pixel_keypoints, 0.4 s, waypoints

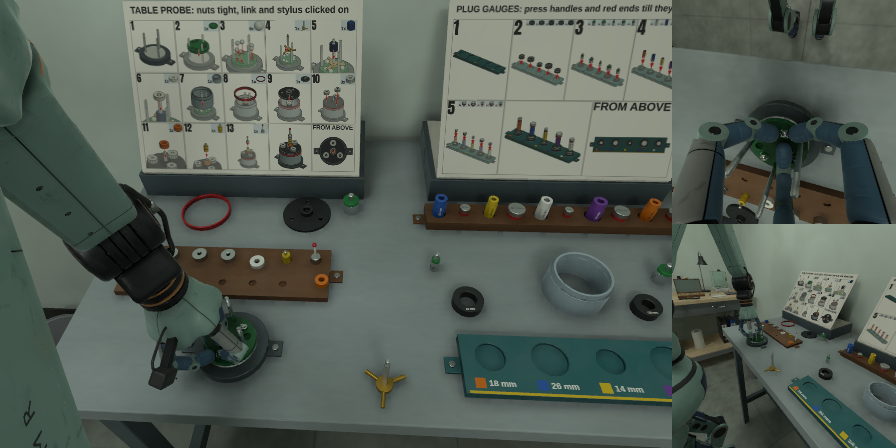R -161 180 606, 24 68 69, -86 -18 48, 14, tips 0 -15 132, 13 7 132, -13 7 132. Base. Camera 1467, -2 -69 -72

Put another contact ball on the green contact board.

R341615490394694490374680494t500498501i503501501m498501500 B500500499
